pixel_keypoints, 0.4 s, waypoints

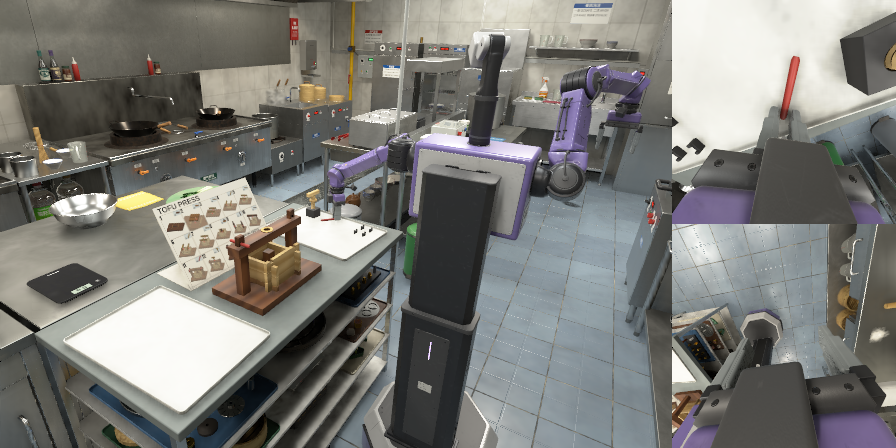R 982 -269 1472, -2 91 42, 85 23 -46, 94. L 3 -33 1968, -2 91 41, -30 -40 87, 18. Base. Camera 805, 2 -91 -42

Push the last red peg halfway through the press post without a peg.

R786333500 L500452500498487497501489503 B501500501
